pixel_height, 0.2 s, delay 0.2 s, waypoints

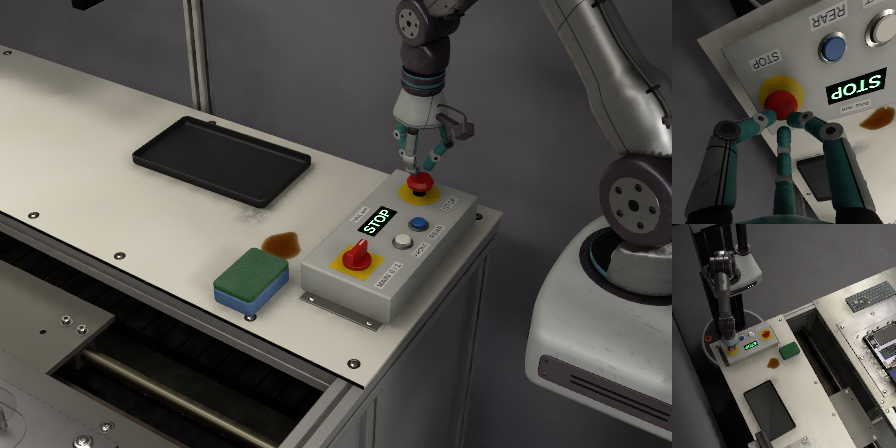R 124 735 1114, 0 100 0, -99 0 -14, 11, tips 0 -16 123, 9 5 122, -9 5 122. Camera 836, 1 60 80, 100 -1 0

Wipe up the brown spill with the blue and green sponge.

R380162125501517502599t500454501i544526501m456526501
